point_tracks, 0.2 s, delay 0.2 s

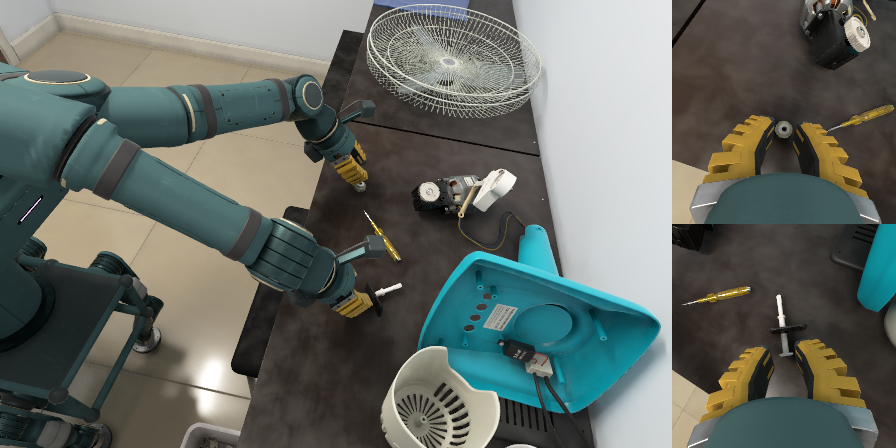R 25 103 633, 45 34 82, 41 74 -53, 26. L 43 -113 811, 55 50 67, 2 79 -61, 23. Camera 1375, 8 -61 -79
0: (313.0, 269.5, 0.534)
1: (344.9, 276.6, 0.645)
2: (357.6, 301.1, 0.620)
10: (322.3, 127.3, 0.731)
11: (357.2, 174.4, 0.798)
12: (356.0, 159.3, 0.824)

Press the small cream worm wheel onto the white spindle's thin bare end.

0: (313.9, 270.8, 0.537)
1: (346.0, 278.1, 0.648)
2: (358.1, 301.4, 0.624)
10: (323.2, 129.1, 0.733)
11: (358.0, 175.4, 0.801)
12: (356.7, 161.0, 0.826)
